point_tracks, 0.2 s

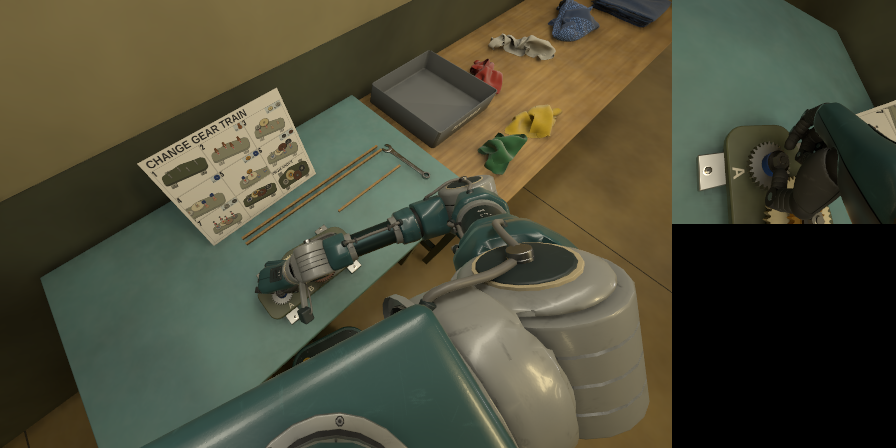R -148 179 691, 0 44 90, -100 4 -2, 13, tips 17 27 106, 17 66 107, 6 43 74, -10 40 66, -21 39 59. Base. Camera 1614, 0 -44 -90
0: (269.3, 279.1, 0.583)
1: (285.9, 289.8, 0.691)
2: (273.4, 290.4, 0.690)
3: (0.017, 0.027, 0.106)
4: (0.017, 0.066, 0.107)
5: (0.006, 0.043, 0.074)
6: (-0.010, 0.040, 0.066)
7: (-0.021, 0.039, 0.059)
base: (0.000, 0.000, 0.000)

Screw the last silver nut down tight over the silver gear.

0: (269.4, 279.3, 0.586)
1: (285.9, 289.4, 0.695)
2: (273.4, 292.0, 0.692)
3: (0.017, 0.025, 0.106)
4: (0.018, 0.066, 0.108)
6: (-0.010, 0.041, 0.066)
7: (-0.021, 0.039, 0.060)
